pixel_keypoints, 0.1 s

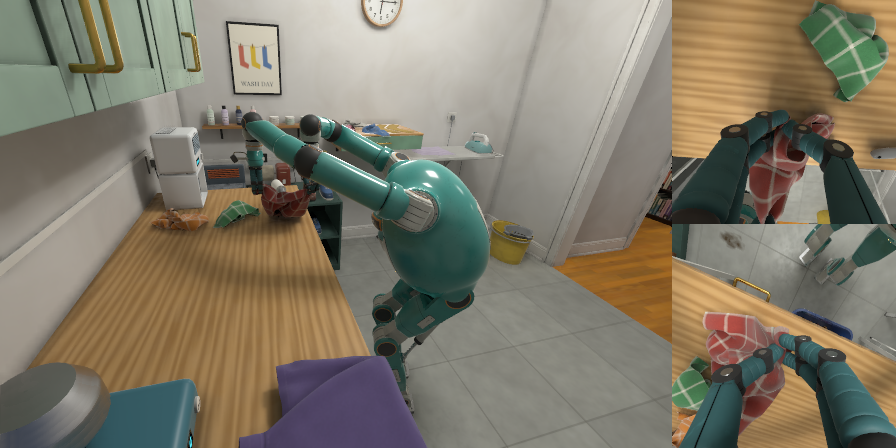R -95 -130 1146, -3 90 44, 67 34 -65, 0, tips 0 -9 146, 12 2 147, -12 3 148. L -291 -127 1118, -4 91 41, -26 -41 88, 0, tips 0 6 146, 12 -3 147, -12 -5 147. Base. Camera 1433, 3 -90 -44

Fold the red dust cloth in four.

R475387476475435478477437477t500521488i500483491m500483491 L418387472420436472420438472t500480489i500517491m500515492 B500500500
